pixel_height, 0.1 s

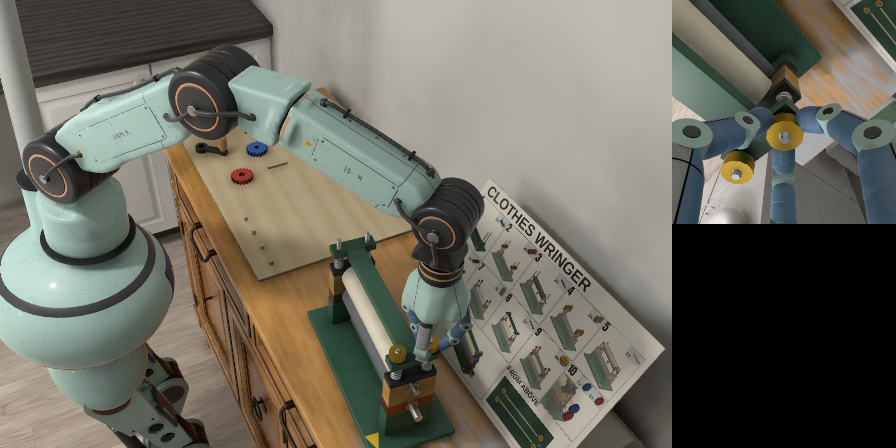R 143 850 683, 0 100 0, 60 0 -80, 19, tips 0 -17 146, 16 9 146, -15 8 146. Base. Camera 1061, 0 67 74, 100 -1 0

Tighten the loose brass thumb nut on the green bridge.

R428342213500526500484t500520489i474485483m524487484 B500500500
